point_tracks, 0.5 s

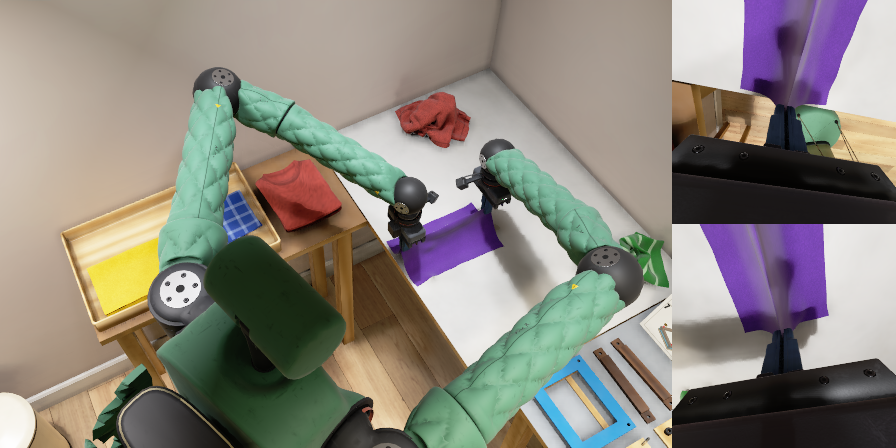R 400 -42 1889, 4 58 82, -44 -72 53, 2. L 177 54 1833, 3 58 82, 44 72 -53, 2. Base. Camera 1620, -4 -57 -82
0: (492.0, 178.7, 1.791)
1: (487.9, 210.0, 1.883)
2: (483.3, 204.1, 1.895)
10: (405.9, 216.7, 1.735)
11: (405.8, 247.1, 1.827)
12: (401.6, 240.7, 1.839)
base: (0.000, 0.000, 0.000)

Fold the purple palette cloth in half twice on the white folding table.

0: (484.1, 162.1, 1.767)
1: (480.3, 194.6, 1.859)
2: (475.8, 189.1, 1.870)
10: (397.4, 201.1, 1.709)
11: (397.6, 232.5, 1.801)
12: (393.5, 226.6, 1.812)
